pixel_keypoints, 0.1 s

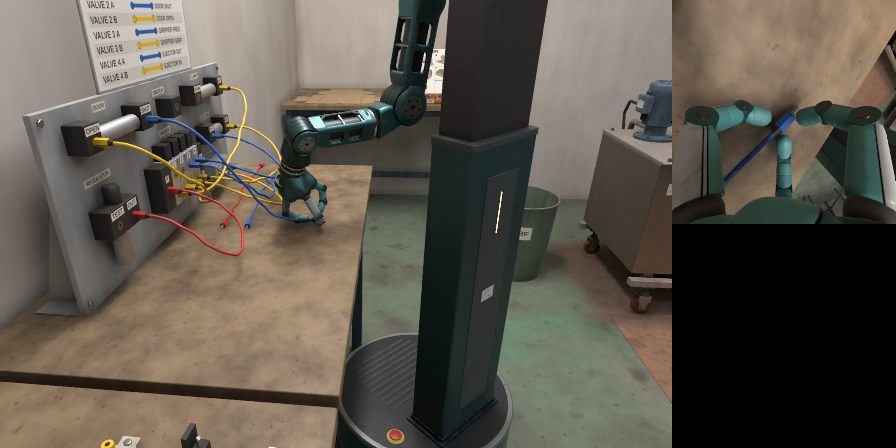R -50 -13 1184, 40 71 58, 92 -27 -30, 32, tips 0 -25 136, 21 12 136, -21 12 136. Base. Camera 1290, -2 -91 -42

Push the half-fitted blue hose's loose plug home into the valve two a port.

R460438501473495500488487502t500508500i494496500m506497500 B500500500
